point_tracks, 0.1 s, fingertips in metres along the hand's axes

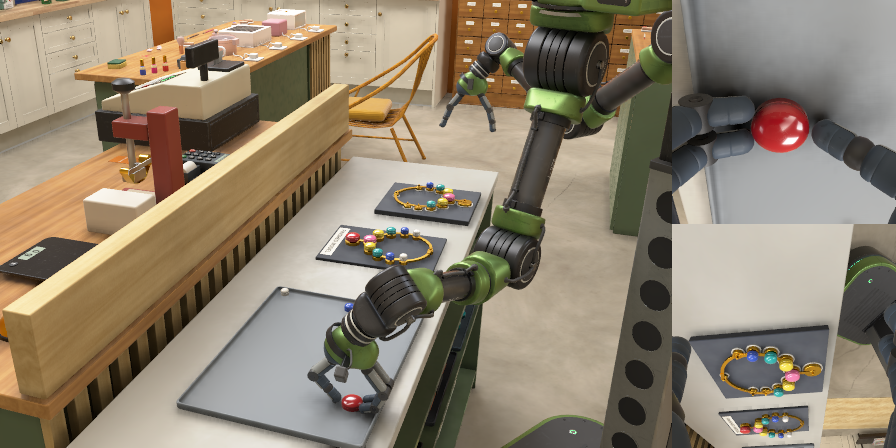R 391 -295 2173, -8 98 17, 95 13 -30, 126, tips 0 -75 146, 12 74 147, -12 74 147. L 25 305 1235, 0 91 41, -95 -13 29, 34, tips 0 26 129, 12 -26 130, -12 -26 130. Base. Camera 1608, 0 -91 -41
0: (471.5, 82.6, 2.153)
1: (442.6, 121.4, 2.195)
2: (491.8, 125.8, 2.152)
3 thumb: (0.000, -0.075, 0.146)
4 index: (0.012, 0.074, 0.147)
5 middle: (-0.012, 0.074, 0.147)
10: (350.3, 344.0, 1.186)
11: (334.4, 400.9, 1.243)
12: (365.2, 407.4, 1.227)
13 thumb: (0.000, 0.026, 0.129)
14 index: (0.012, -0.026, 0.130)
15 middle: (-0.012, -0.026, 0.130)
base: (0.000, 0.000, 0.000)

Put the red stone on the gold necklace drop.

0: (471.4, 82.5, 2.153)
1: (442.5, 121.4, 2.195)
2: (491.7, 125.8, 2.151)
10: (350.5, 345.4, 1.187)
11: (334.9, 402.0, 1.244)
12: (364.1, 408.5, 1.229)
14 index: (0.012, -0.024, 0.130)
15 middle: (-0.012, -0.024, 0.130)
